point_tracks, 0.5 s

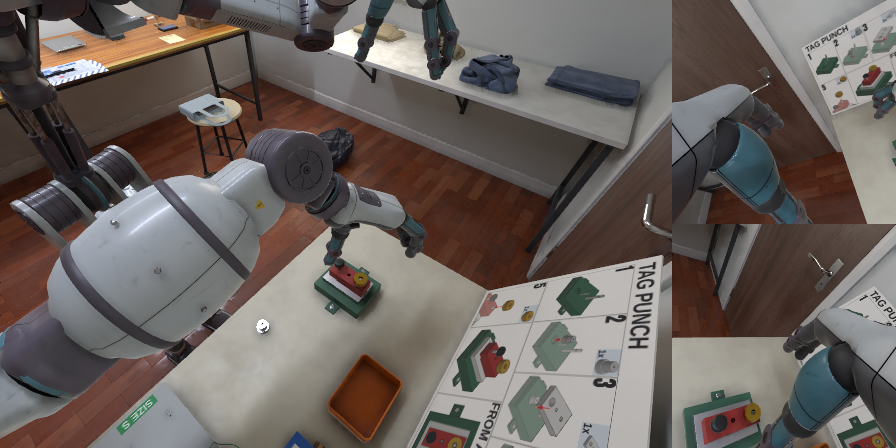R 61 48 560, 4 68 73, 98 -15 10, 119, tips 21 -14 152, 33 129 154, 9 130 154. L 112 -295 565, -3 67 74, -91 -33 27, 119, tips 21 14 152, 30 -130 154, 6 -130 154. Base. Camera 607, 3 -67 -74
0: (372.6, 200.4, 0.472)
1: (330.8, 256.3, 0.553)
2: (406.7, 243.7, 0.567)
3: (0.021, -0.014, 0.152)
4: (0.033, 0.129, 0.154)
5: (0.009, 0.130, 0.154)
10: (411.6, -24.9, 0.476)
11: (361.6, 51.7, 0.583)
12: (435.8, 66.7, 0.546)
13: (0.021, 0.014, 0.152)
14: (0.030, -0.130, 0.154)
15: (0.006, -0.130, 0.154)
base: (0.000, 0.000, 0.000)

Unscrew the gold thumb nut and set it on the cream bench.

0: (372.0, 200.0, 0.471)
1: (325.4, 252.3, 0.552)
2: (402.0, 246.1, 0.567)
3: (0.021, -0.013, 0.152)
4: (0.033, 0.130, 0.154)
10: (411.5, -25.0, 0.476)
11: (361.6, 51.6, 0.583)
12: (435.7, 66.6, 0.546)
13: (0.021, 0.013, 0.152)
